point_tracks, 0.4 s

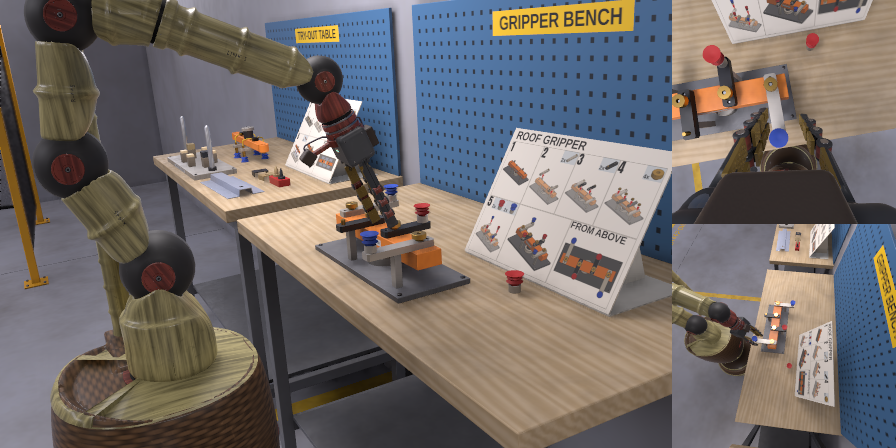R 89 -21 1241, 43 82 37, 30 26 -92, 49. Base. Camera 521, -8 -95 -29
0: (355.9, 157.1, 1.197)
1: (375.6, 207.4, 1.273)
2: (389.1, 216.4, 1.210)
base: (0.000, 0.000, 0.000)

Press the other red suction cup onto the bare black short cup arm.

0: (418.3, 157.4, 1.194)
1: (439.3, 207.0, 1.267)
2: (453.2, 216.1, 1.201)
